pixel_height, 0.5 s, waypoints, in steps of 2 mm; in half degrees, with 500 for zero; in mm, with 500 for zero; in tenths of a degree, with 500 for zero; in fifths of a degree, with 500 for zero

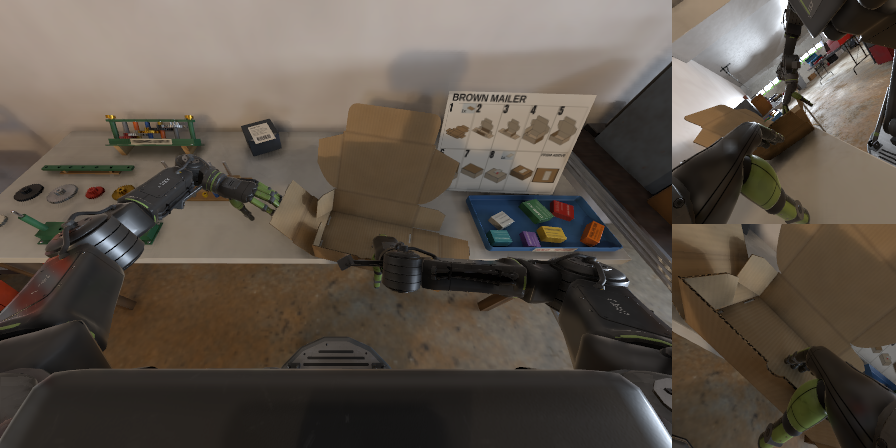R 112 576 270, 0 100 0, 9 0 100, 96, tips 15 -13 123, 21 105 124, 4 106 125, -13 107 122, -28 103 103. L -209 531 402, 49 86 -13, -84 50 22, 96, tips 15 12 123, 20 -102 125, 4 -107 125, -12 -107 121, -28 -105 102. Base. Head 0 55. Camera 1298, 0 82 57, 100 0 0

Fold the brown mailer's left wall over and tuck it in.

R375266356495500500492t500500500i500500500m500488502r500500500l500501499 L281209404497502492500t500500500i500495498m500500500r500499500l500500500 B500500500 E500500
